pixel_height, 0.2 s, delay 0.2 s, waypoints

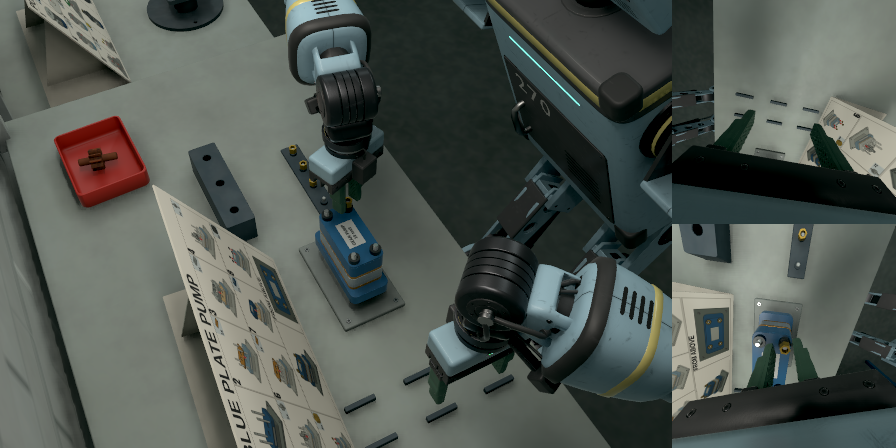R 7 842 703, 0 100 0, 68 0 73, 25. L 152 794 378, 0 100 0, -89 0 -45, 78. Base. Camera 992, -1 79 61, 100 1 0

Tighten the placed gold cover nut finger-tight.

R346198149501399501500 L467376198500499500500 B500500500
